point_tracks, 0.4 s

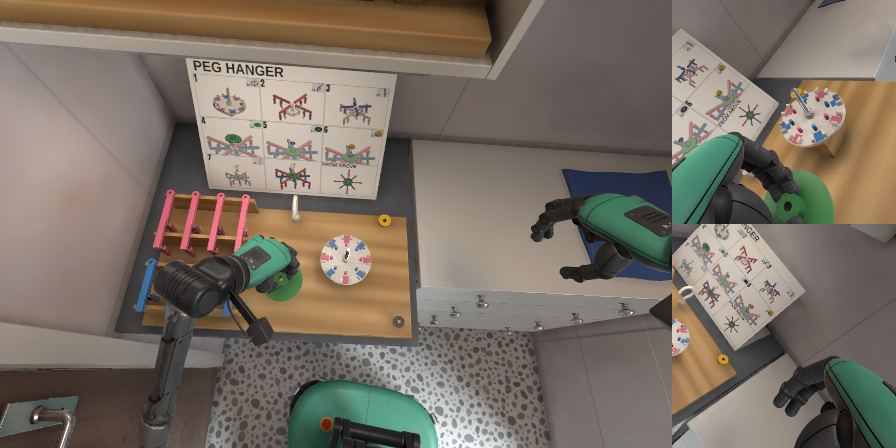R 292 36 437, -5 41 91, -33 -87 37, 40, tips 15 19 124, 23 74 125, 7 74 125, -10 41 66, -22 39 60. L -102 101 618, 3 44 90, -63 71 -33, 17, tips 15 -29 124, 23 -61 125, 6 -62 124, -10 -42 56, -22 -42 51. Base. Camera 747, 6 -40 -92
0: (636.0, 210.2, 0.328)
1: (569.7, 271.5, 0.426)
2: (543.2, 230.6, 0.448)
3: (0.015, 0.019, 0.124)
4: (0.023, 0.074, 0.125)
5: (0.007, 0.074, 0.125)
6: (-0.010, 0.041, 0.066)
7: (-0.022, 0.039, 0.060)
10: (266.6, 254.4, 0.511)
11: (273.3, 284.8, 0.612)
12: (286.9, 269.5, 0.625)
13: (0.015, -0.029, 0.124)
14: (0.023, -0.061, 0.125)
15: (0.006, -0.062, 0.124)
16: (-0.010, -0.042, 0.056)
17: (-0.022, -0.042, 0.051)
base: (0.000, 0.000, 0.000)

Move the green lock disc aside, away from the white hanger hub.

0: (635.7, 210.4, 0.328)
1: (569.5, 271.5, 0.427)
2: (543.2, 230.8, 0.449)
4: (0.024, 0.074, 0.126)
10: (253.3, 289.5, 0.536)
11: (265.8, 310.3, 0.640)
12: (272.8, 300.3, 0.648)
13: (0.019, -0.050, 0.117)
14: (0.021, -0.050, 0.121)
15: (0.006, -0.055, 0.121)
16: (-0.010, -0.043, 0.056)
